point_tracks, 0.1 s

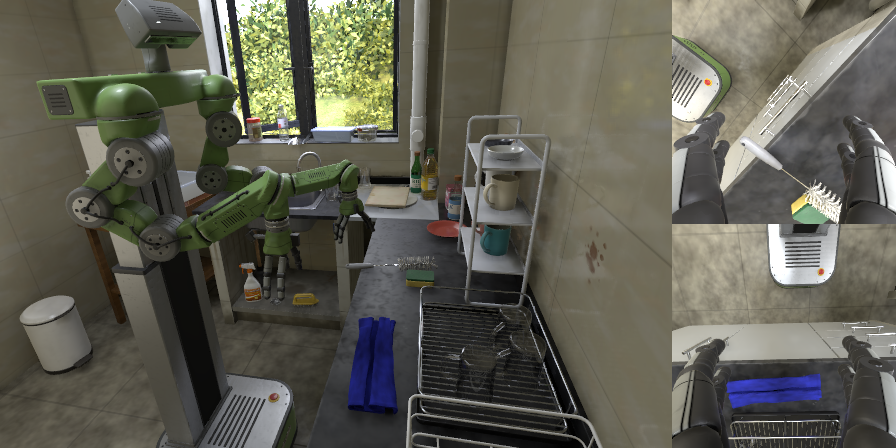R -138 147 1014, 5 92 40, 21 -40 89, 126, tips 18 -74 147, 18 74 147, -18 74 147, -18 -74 147. L 74 36 1513, 14 90 41, 88 -30 36, 126, tips 18 74 147, 18 -74 147, -18 -74 147, -18 74 147. Camera 739, -5 -92 -40
0: (278.3, 237.5, 0.966)
1: (273.4, 293.5, 0.949)
2: (291.9, 264.4, 1.079)
3: (0.018, -0.074, 0.147)
4: (0.018, 0.074, 0.147)
5: (-0.018, 0.074, 0.147)
6: (-0.018, -0.074, 0.147)
10: (350.0, 204.2, 1.464)
11: (369.2, 226.4, 1.540)
12: (337.5, 237.8, 1.487)
13: (0.018, 0.074, 0.147)
14: (0.018, -0.074, 0.147)
15: (-0.018, -0.074, 0.147)
16: (-0.018, 0.074, 0.147)

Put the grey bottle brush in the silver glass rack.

0: (278.3, 237.5, 0.966)
1: (273.5, 293.5, 0.949)
2: (292.0, 264.4, 1.079)
10: (351.6, 208.1, 1.453)
11: (374.1, 232.9, 1.501)
12: (337.6, 239.1, 1.502)
